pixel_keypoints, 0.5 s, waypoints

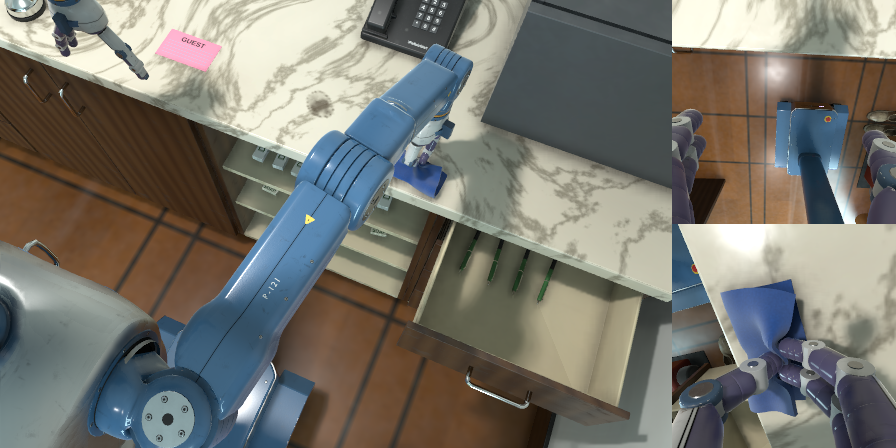R 159 -131 1098, -5 46 88, 57 -71 41, 0, tips 0 -10 144, 12 4 145, -12 3 146. L -404 -288 977, 0 40 92, 92 37 -15, 126, tips 0 75 145, 12 -74 147, -12 -74 147. Camera 1208, 0 -39 -92

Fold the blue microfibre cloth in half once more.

R594333494575405489587381500t500488502i500518502m500519501 L240174500305272500233232500
